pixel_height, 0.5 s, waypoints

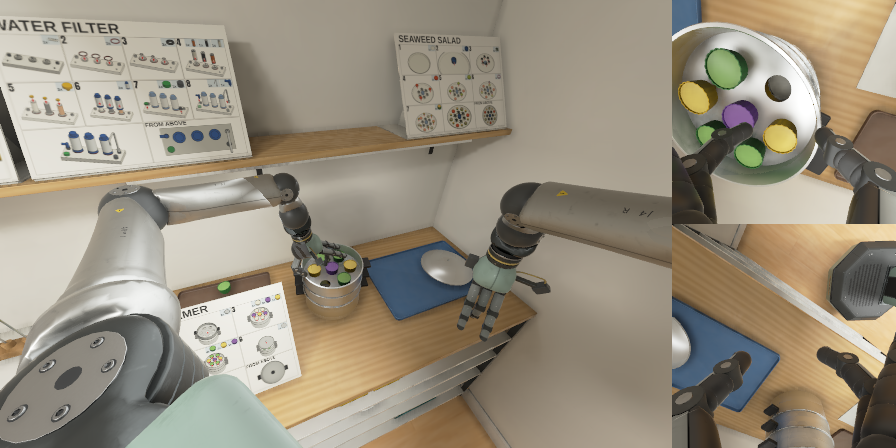R 356 492 349, -1 100 0, -54 0 -84, 62, tips 0 -41 145, 23 100 132, 0 39 146, -23 100 132. L -71 549 518, 17 98 12, -87 21 -45, 58, tips 0 39 145, 23 -103 129, 0 -37 147, -23 -103 129. Base. Head 36 35. Camera 773, 0 58 81, 100 0 0

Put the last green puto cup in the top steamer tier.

R475300281500500500501t500500500i500503497r500503497 L262271184506540504501t500501500i500500501m500499500r500500500 B500500500 E499500
